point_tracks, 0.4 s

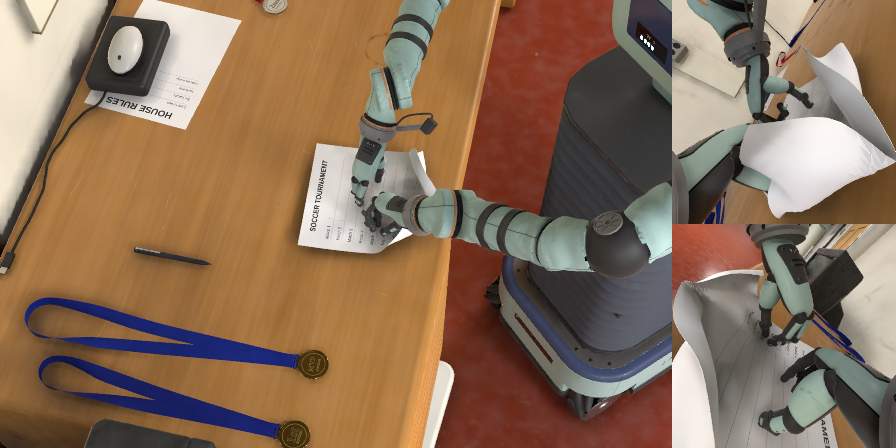R 59 -61 1743, 6 50 87, -55 74 -39, 29, tips 13 11 104, 13 68 106, 5 36 63. L 77 5 1696, -23 51 83, 75 63 -18, 4, tips 12 -31 105, 18 -47 105, 3 -48 106. Camera 2253, -6 -49 -87
0: (366.1, 151.0, 1.639)
1: (375.6, 179.0, 1.752)
2: (360.9, 199.0, 1.733)
3: (0.013, 0.011, 0.104)
4: (0.013, 0.068, 0.106)
5: (0.005, 0.036, 0.063)
10: (399.6, 188.7, 1.596)
11: (385.0, 230.5, 1.694)
12: (374.6, 221.8, 1.698)
13: (0.012, -0.031, 0.105)
14: (0.018, -0.047, 0.105)
15: (0.003, -0.048, 0.106)

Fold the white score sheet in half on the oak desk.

0: (366.2, 151.5, 1.642)
1: (375.3, 180.0, 1.755)
2: (361.1, 199.2, 1.736)
3: (0.013, 0.012, 0.105)
10: (426.8, 192.4, 1.596)
11: (410.7, 233.7, 1.693)
12: (400.3, 225.1, 1.698)
15: (0.003, -0.048, 0.105)
